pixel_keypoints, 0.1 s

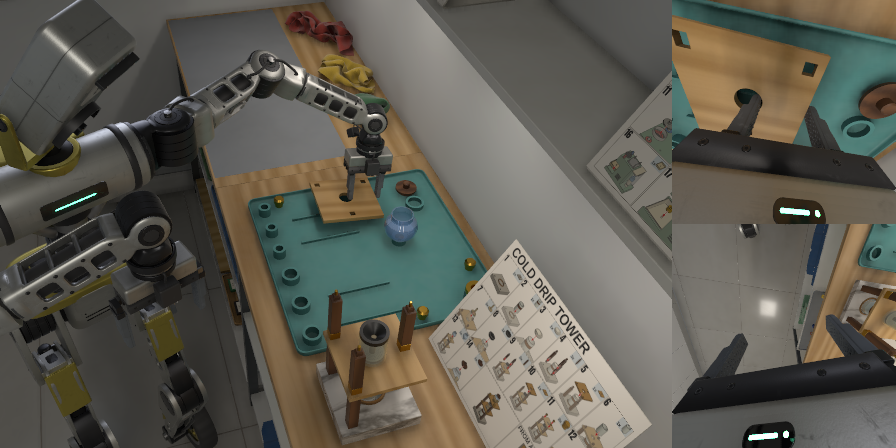R -261 145 1053, -4 72 69, 77 -42 48, 110. L 71 -79 1755, -8 82 57, 96 -8 26, 62. Base. Camera 1205, 4 -72 -69

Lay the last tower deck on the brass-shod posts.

R318560500 L532378489539440488515442491 B500500500
